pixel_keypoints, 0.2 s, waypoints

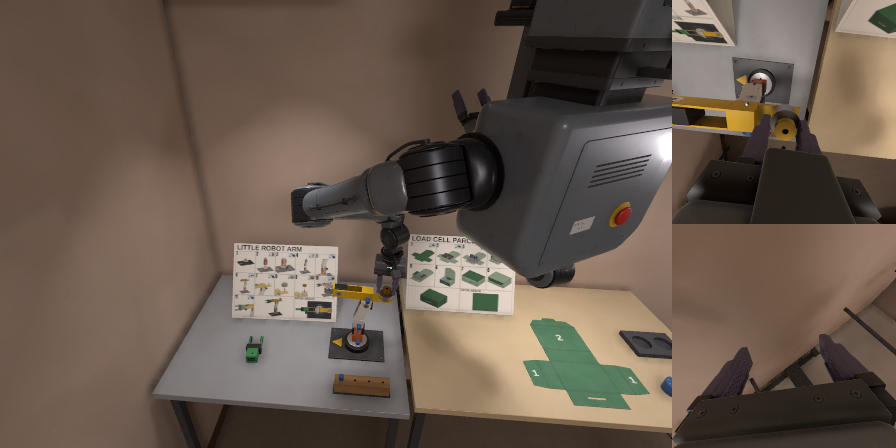R 420 -406 1067, -26 -95 18, -92 19 -35, 94. L 165 215 1116, -5 86 51, 99 12 -12, 38. Base. Camera 1017, 1 -87 -50

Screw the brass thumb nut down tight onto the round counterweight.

R644358500 L554552500555594508543597492 B500500500
